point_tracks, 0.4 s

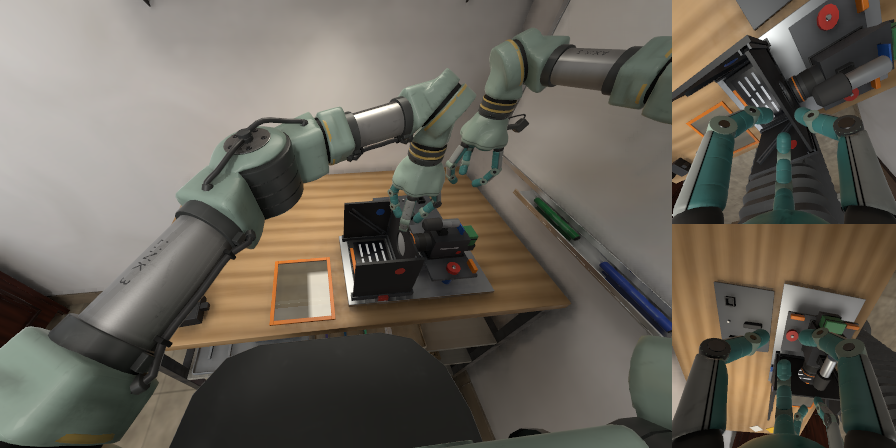R 314 -116 595, 0 70 72, -24 70 -67, 40, tips 0 -28 147, 24 14 147, -24 14 147. L 156 -13 535, 0 70 72, 99 -8 7, 29, tips 0 23 146, 19 -11 146, -19 -11 146. Base. Head -6 46. Camera 1338, 0 -69 -72
0: (485.7, 127.1, 0.508)
1: (462.6, 168.5, 0.615)
2: (465.3, 182.4, 0.575)
3: (0.000, -0.028, 0.147)
4: (0.024, 0.014, 0.147)
5: (-0.024, 0.014, 0.147)
10: (419.5, 170.8, 0.449)
11: (417.0, 216.4, 0.537)
12: (395.1, 218.1, 0.534)
13: (0.000, 0.023, 0.146)
14: (0.019, -0.011, 0.146)
15: (-0.019, -0.011, 0.146)
base: (0.000, 0.000, 0.000)
head: (-0.100, 0.798)

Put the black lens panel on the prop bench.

0: (485.7, 127.1, 0.509)
1: (462.5, 168.5, 0.615)
2: (465.3, 182.5, 0.575)
5: (-0.025, 0.014, 0.147)
10: (417.0, 179.5, 0.463)
11: (415.0, 222.6, 0.551)
12: (393.5, 224.3, 0.547)
13: (0.000, 0.023, 0.147)
14: (0.020, -0.012, 0.146)
15: (-0.020, -0.011, 0.146)
